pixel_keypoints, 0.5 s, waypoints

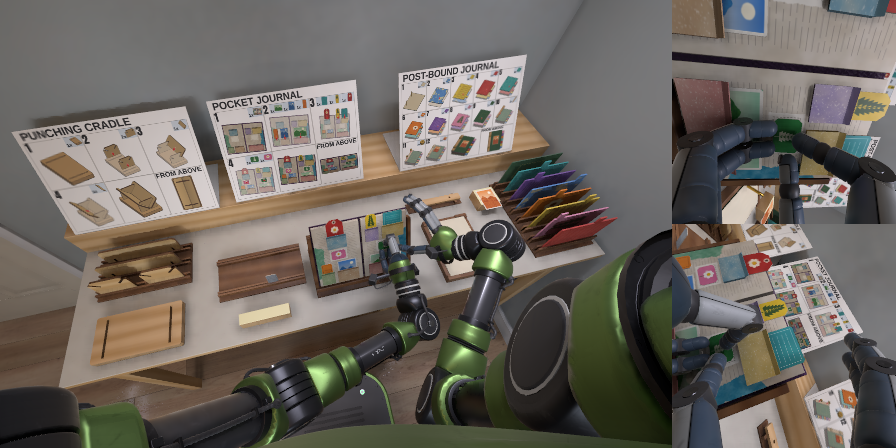R 177 1 797, -76 -43 49, 16 -85 -51, 126, tips 0 -74 146, 12 73 147, -12 73 147. L 137 60 852, -22 -52 83, -9 -83 -55, 15, tips 0 16 129, 12 -15 131, -12 -15 130. Base. Camera 1704, 0 -53 -85

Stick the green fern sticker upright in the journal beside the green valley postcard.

R606530504556530501570464506t500500500i500500500m500500500 L564571502547524504547535499t500499500i500501500m500500500 B500500500
